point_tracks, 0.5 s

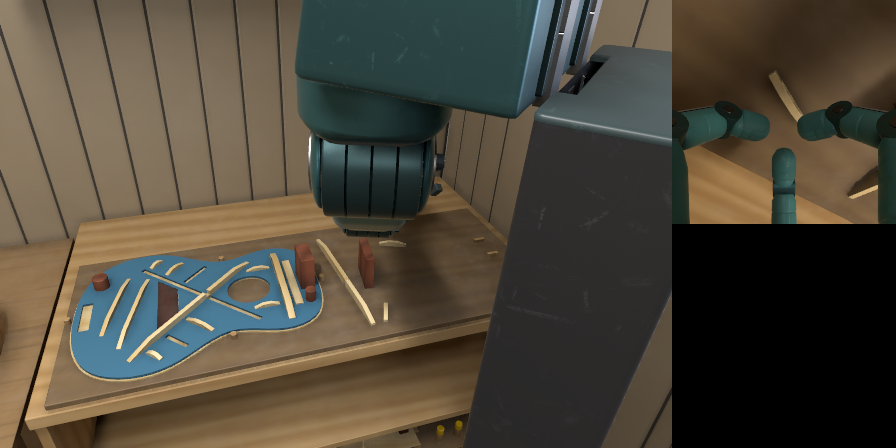R 136 3 1152, 0 85 52, -91 21 -35, 23, tips 0 -20 136, 17 10 137, -17 10 136. Base. Camera 665, 0 -85 -52
0: (397.3, 177.4, 1.089)
1: (401.8, 222.1, 1.159)
2: (385.5, 226.1, 1.144)
3: (0.000, -0.020, 0.136)
4: (0.017, 0.010, 0.137)
5: (-0.017, 0.010, 0.136)
base: (0.000, 0.000, 0.000)

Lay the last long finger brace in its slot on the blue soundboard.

0: (396.5, 185.1, 1.098)
1: (401.8, 228.8, 1.169)
2: (384.0, 233.2, 1.152)
3: (0.000, -0.022, 0.136)
4: (0.019, 0.011, 0.137)
5: (-0.019, 0.011, 0.136)
